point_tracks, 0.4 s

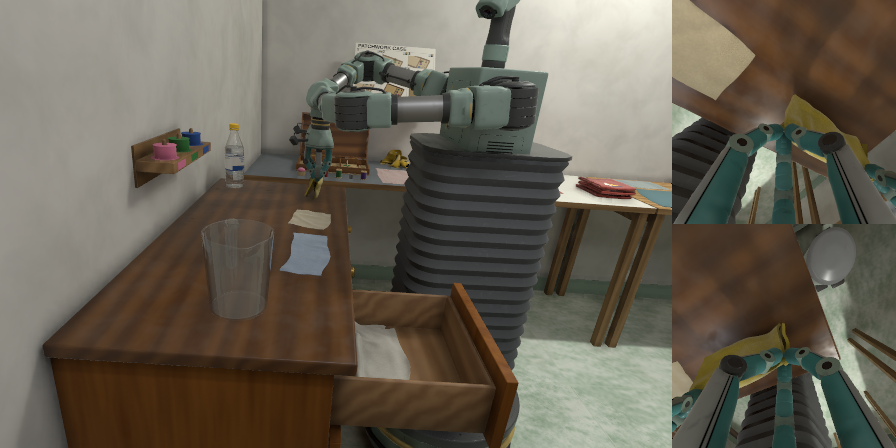R -67 -204 1455, -8 93 35, 84 -13 53, 4, tips 0 -11 146, 8 5 148, -9 6 148. L -60 -154 1323, -8 93 35, -88 -23 41, 0, tips 0 10 147, 7 -5 148, -3 -2 146. Base. Camera 565, 7 -93 -35
0: (318.2, 130.6, 1.413)
1: (313.1, 165.3, 1.449)
2: (319.0, 164.9, 1.462)
3: (0.000, -0.011, 0.146)
4: (0.008, 0.005, 0.148)
5: (-0.009, 0.006, 0.148)
10: (318.7, 137.0, 1.280)
11: (313.6, 174.2, 1.327)
12: (319.0, 175.3, 1.318)
13: (0.000, 0.010, 0.147)
14: (0.007, -0.005, 0.148)
15: (-0.003, -0.002, 0.146)
base: (0.000, 0.000, 0.000)

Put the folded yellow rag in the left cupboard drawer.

0: (318.0, 127.1, 1.409)
1: (313.5, 162.0, 1.446)
2: (318.4, 161.7, 1.457)
3: (0.000, -0.002, 0.142)
4: (-0.004, -0.003, 0.140)
5: (0.003, -0.002, 0.140)
10: (318.5, 133.1, 1.277)
11: (313.5, 170.6, 1.323)
12: (318.9, 171.7, 1.315)
13: (0.000, -0.001, 0.142)
14: (-0.006, 0.003, 0.140)
15: (0.005, 0.004, 0.141)
